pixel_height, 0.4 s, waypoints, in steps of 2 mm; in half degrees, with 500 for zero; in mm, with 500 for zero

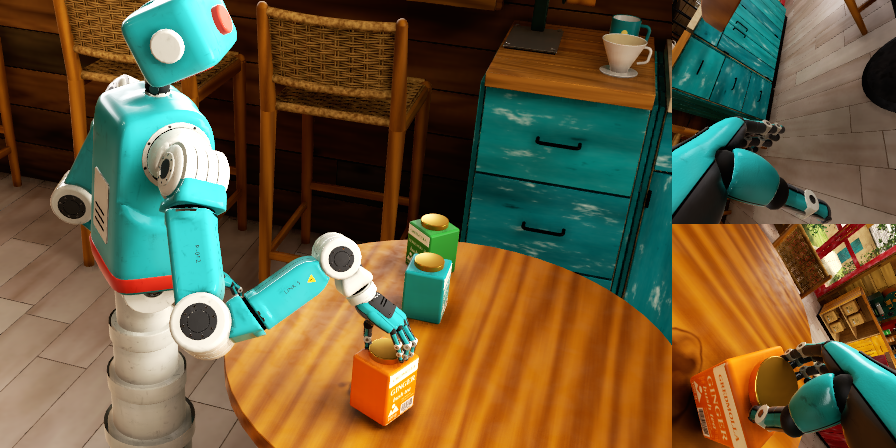R 109 752 1057, 0 100 0, 96 0 -27, 44, tips 10 6 82, 14 59 83, 3 61 83, -9 57 80, -19 58 72. L -179 972 1481, 0 100 0, -89 0 -46, 63, tips 10 8 81, 14 -69 82, 3 -70 83, -8 -70 80, -19 -69 68. Camera 1615, 2 47 88, 100 -5 0

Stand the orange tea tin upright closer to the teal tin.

R400311438500479500486t502529493i499480498m500499501r501494499l500500500 L220305322500500500500
